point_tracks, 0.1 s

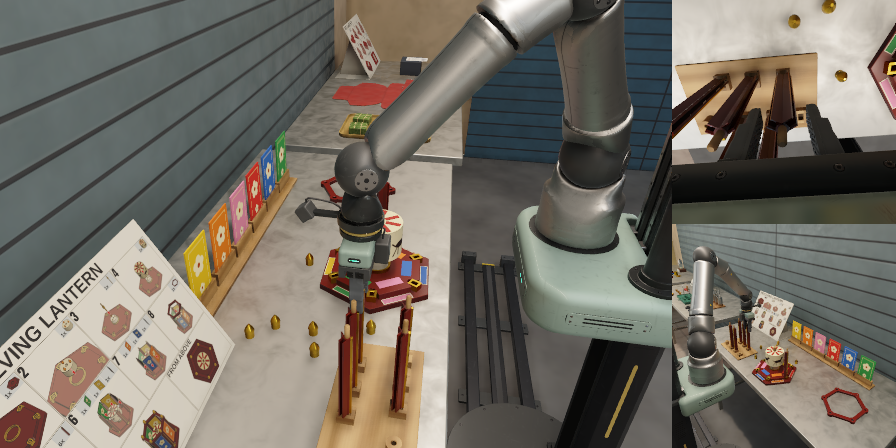R 38 116 821, 1 86 51, 20 -50 84, 43. Base. Camera 1514, 0 -86 -52
0: (359.6, 231.3, 0.760)
1: (355.0, 306.8, 0.795)
2: (361.3, 282.6, 0.848)
base: (0.000, 0.000, 0.000)

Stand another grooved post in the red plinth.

0: (359.7, 230.8, 0.760)
1: (357.1, 298.3, 0.811)
2: (359.4, 289.5, 0.831)
